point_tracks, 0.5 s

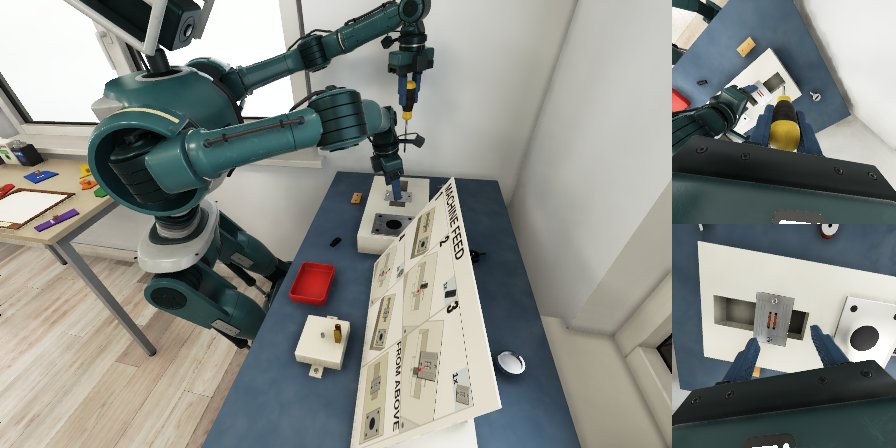R 165 -103 883, 25 73 64, 16 62 -77, 71. L 199 -344 842, 7 79 61, 89 -33 32, 29. Base. Camera 577, -7 -78 -62
0: (386.0, 150.9, 0.807)
1: (387.5, 179.2, 0.918)
2: (397.0, 196.1, 0.848)
10: (410.8, 48.9, 0.769)
11: (414.5, 96.6, 0.850)
12: (400.0, 100.1, 0.835)
base: (0.000, 0.000, 0.000)

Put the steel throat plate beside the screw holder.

0: (400.5, 152.2, 0.836)
1: (399.1, 181.8, 0.944)
2: (397.1, 197.6, 0.878)
10: (410.3, 44.3, 0.775)
11: (409.7, 93.0, 0.853)
12: (403.8, 94.4, 0.847)
